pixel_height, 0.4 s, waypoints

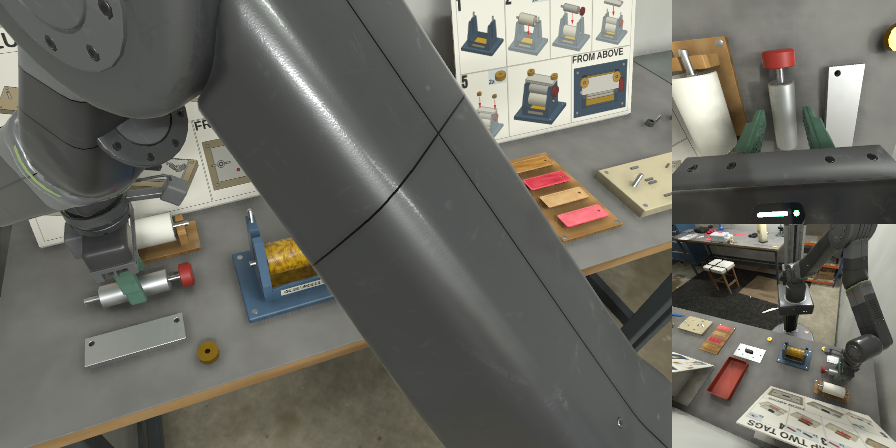R -257 502 368, 2 100 0, 34 0 -94, 44. Base. Camera 535, 2 72 69, 100 -2 0

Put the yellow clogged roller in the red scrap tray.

R123237116500500501504 B500500500
